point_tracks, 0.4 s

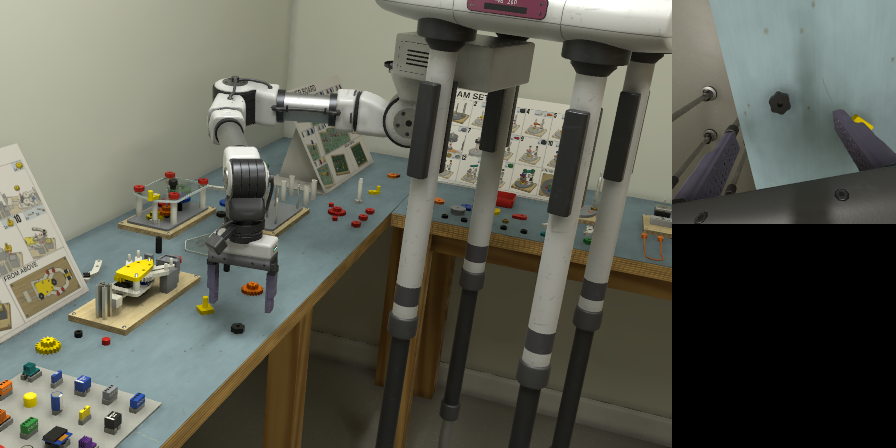R -166 134 1383, -8 94 34, -97 -15 19, 92. Base. Camera 661, 9 -94 -34
0: (242.9, 235.3, 1.342)
1: (270.7, 304.4, 1.372)
2: (210.4, 293.8, 1.393)
base: (0.000, 0.000, 0.000)

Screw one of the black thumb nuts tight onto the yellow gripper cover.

0: (240.6, 245.5, 1.339)
1: (257.5, 312.6, 1.373)
2: (218.9, 305.7, 1.387)
